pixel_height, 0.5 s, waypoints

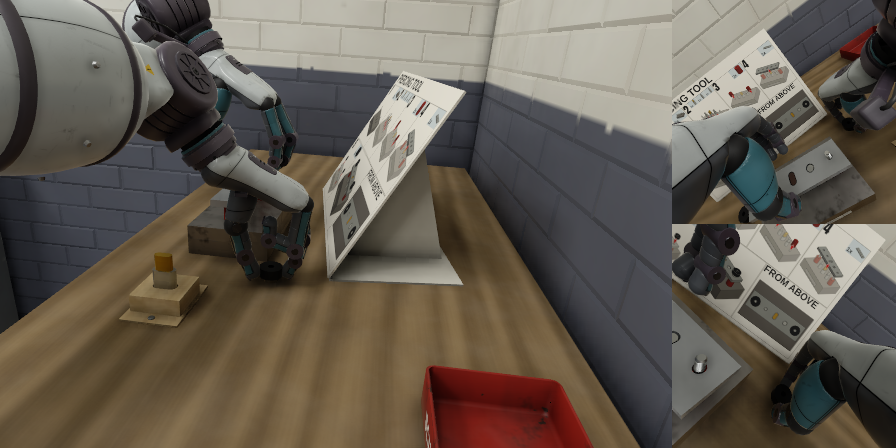R -68 283 562, 0 100 1, 99 0 14, 13, tips 22 35 153, 24 81 155, 9 56 79. L -131 184 729, 0 100 0, -99 0 11, 64, tips 21 -16 153, 30 -100 155, 6 -101 154. Base. Camera 308, 2 36 93, 100 -7 0

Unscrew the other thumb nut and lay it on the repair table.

R270267022500500500487t502513497i501488497m500500500 L246161123500500500501t500500500i500500500m500500500 B500500500
